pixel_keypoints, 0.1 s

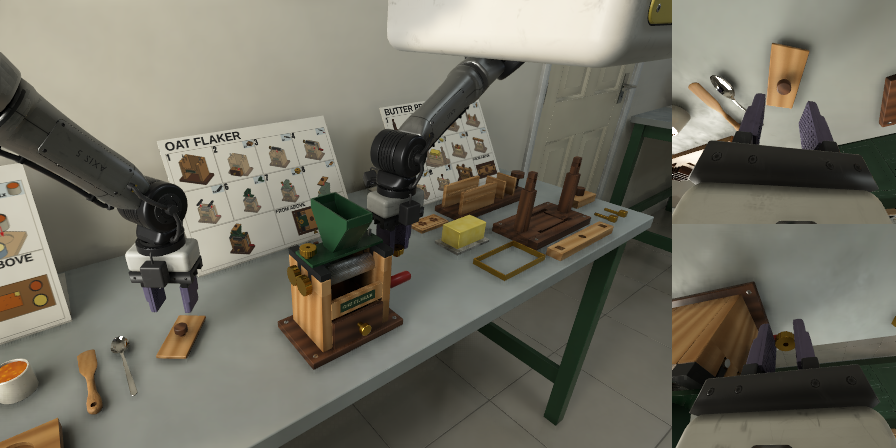R 108 34 775, 1 89 45, 83 -26 49, 25. L -266 124 673, 0 89 45, 100 1 -3, 44. Base. Camera 1349, -1 -89 -45

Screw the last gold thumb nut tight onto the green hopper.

R560408477549505480564496477 L324516500 B500500500
